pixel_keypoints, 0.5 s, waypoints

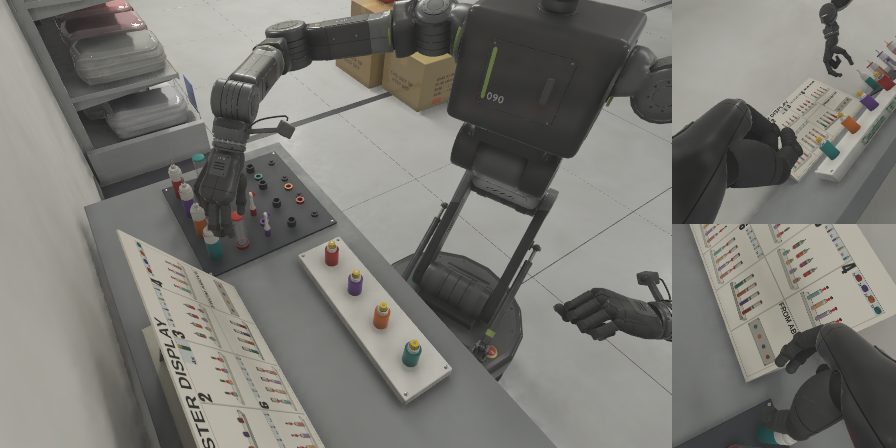R -197 -7 815, -2 70 71, -28 68 -68, 45, tips 15 17 124, 24 77 126, 7 77 125, -10 40 66, -21 39 59. L 374 173 711, -80 49 35, 60 65 46, 0, tips 35 -65 102, 21 -42 64, 6 -40 64, -10 -38 59, -22 -37 55. Base. Camera 741, 2 -70 -72

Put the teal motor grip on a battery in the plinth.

R358424577379476570362510569t500500500i500501500m500501500r500500500l499500499 L794606500t500500499i500500500m500500500r500500500l500500500 B500500500
